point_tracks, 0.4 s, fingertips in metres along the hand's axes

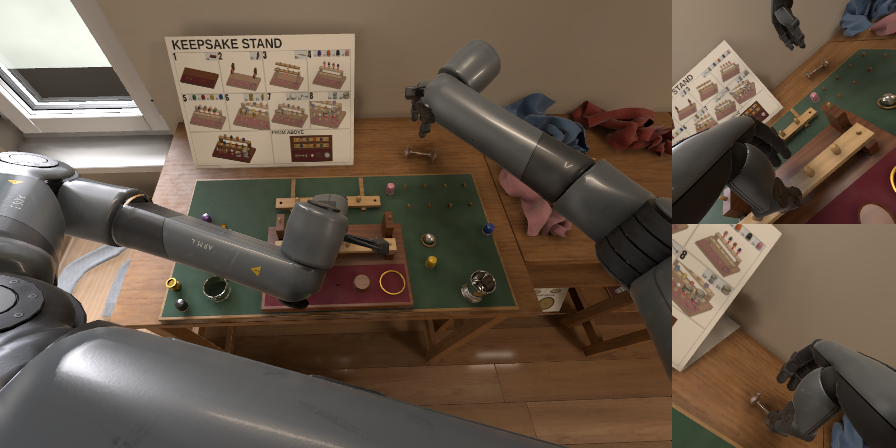R 196 -233 727, 0 53 85, -3 -85 53, 38, tips 17 20 124, 26 74 125, 6 74 124, -15 74 121. L 0 21 620, 1 52 86, -6 86 -51, 38, tips 17 -19 124, 26 -74 125, 6 -74 125, -15 -74 121. Base. Head 14 58. Camera 634, 0 -53 -85
0: (433.9, 73.9, 0.625)
1: (422.2, 131.0, 0.711)
2: (417.9, 114.0, 0.742)
3 thumb: (0.017, 0.020, 0.124)
4 index: (0.026, 0.074, 0.125)
5 middle: (0.006, 0.074, 0.124)
6 ring: (-0.015, 0.074, 0.121)
10: (333.8, 197.9, 0.517)
11: (333.9, 246.7, 0.605)
12: (335.8, 220.9, 0.635)
13 thumb: (0.017, -0.019, 0.124)
14 index: (0.026, -0.074, 0.125)
15 middle: (0.006, -0.074, 0.125)
16 ring: (-0.015, -0.074, 0.121)
base: (0.000, 0.000, 0.000)
head: (0.243, 1.012)

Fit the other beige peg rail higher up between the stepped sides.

0: (433.5, 74.0, 0.625)
1: (421.9, 131.1, 0.711)
2: (417.6, 114.0, 0.742)
6 ring: (-0.016, 0.074, 0.121)
10: (321.0, 172.6, 0.511)
11: (320.5, 226.2, 0.598)
12: (330.7, 202.5, 0.626)
14 index: (0.026, -0.075, 0.125)
base: (0.000, 0.000, 0.001)
